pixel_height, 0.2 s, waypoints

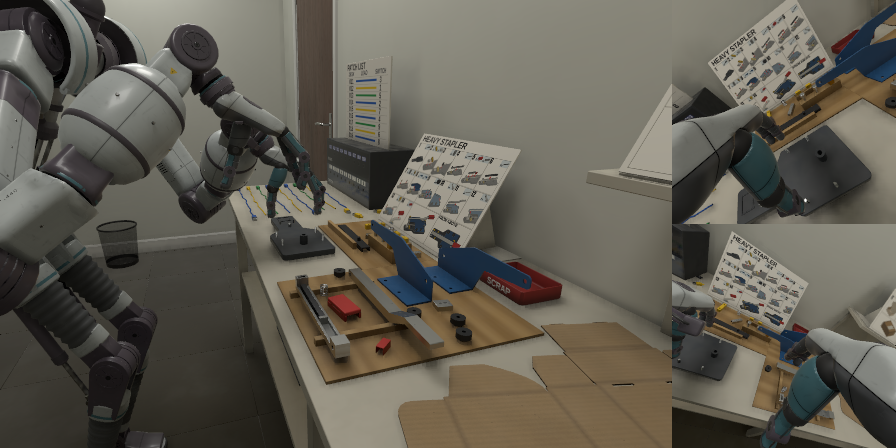R -141 161 811, 0 100 0, 99 0 14, 119, tips 21 -13 152, 30 130 154, 6 130 155. L -109 288 1060, 0 100 0, -94 0 -33, 103, tips 22 2 153, 29 -119 155, 6 -124 154. Camera 385, 0 30 96, 100 0 0

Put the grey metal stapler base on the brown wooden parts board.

R263179223 L289209076500500500486t500493500i500507500m501509500
